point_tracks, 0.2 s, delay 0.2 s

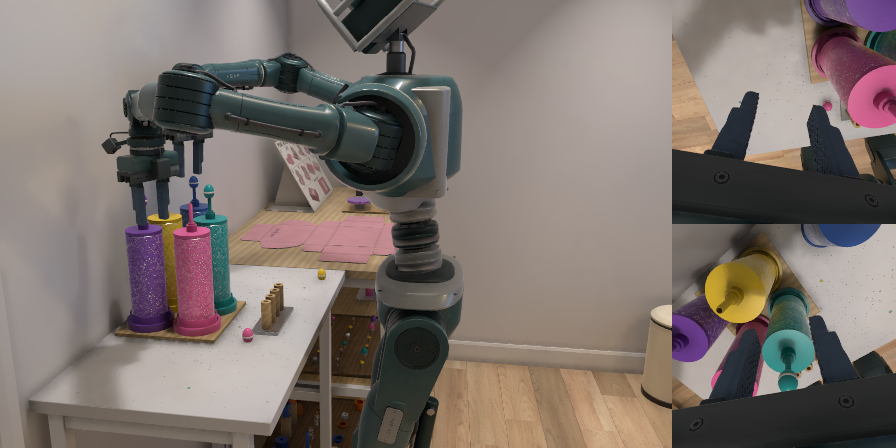R -338 -123 1490, -6 96 28, 56 -20 80, 43. L -354 -16 1254, 1 97 25, 56 -21 80, 43. Base. Camera 587, 0 -97 -25
0: (187.5, 116.8, 1.457)
1: (177.5, 171.2, 1.465)
2: (197.9, 167.5, 1.516)
10: (146.5, 153.0, 1.224)
11: (164.2, 211.6, 1.279)
12: (138.3, 218.2, 1.229)
base: (0.000, 0.000, 0.000)

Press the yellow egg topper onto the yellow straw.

0: (213.9, 128.7, 1.491)
1: (201.6, 180.7, 1.511)
2: (225.6, 177.7, 1.549)
10: (146.4, 153.0, 1.224)
11: (164.1, 211.6, 1.279)
12: (138.3, 218.2, 1.229)
